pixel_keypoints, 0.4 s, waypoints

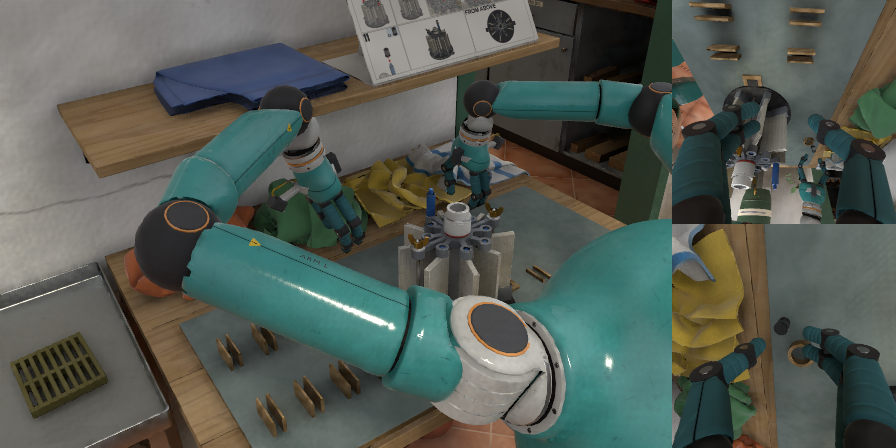R 265 -59 1333, -5 74 67, 55 57 -60, 40, tips 0 -29 146, 12 28 146, -12 28 147. L 5 11 1013, 32 71 63, -50 -44 74, 53, tips 0 36 145, 12 -35 147, -12 -35 147. Base. Camera 753, -6 -85 -53

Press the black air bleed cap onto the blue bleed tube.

R630396512610452512631476509t500501500i500501500m500500500 L477425500490493502515525498t500500500i500500500m500500500
